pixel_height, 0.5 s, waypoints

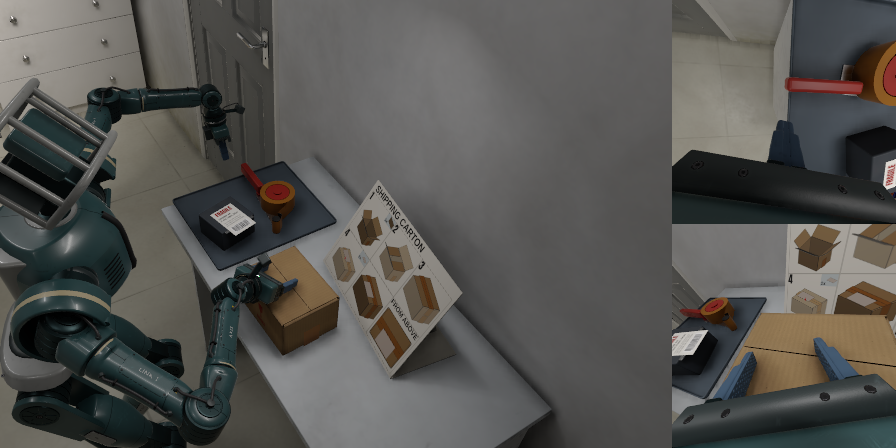R -82 1188 1032, 48 49 73, 83 0 -55, 80. L -289 1235 1568, 16 98 -10, 37 -15 -92, 0. Base. Camera 1327, 4 70 72, 100 -5 0

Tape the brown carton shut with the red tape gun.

R278275135499500501500 L226170026501501501500 B500500500
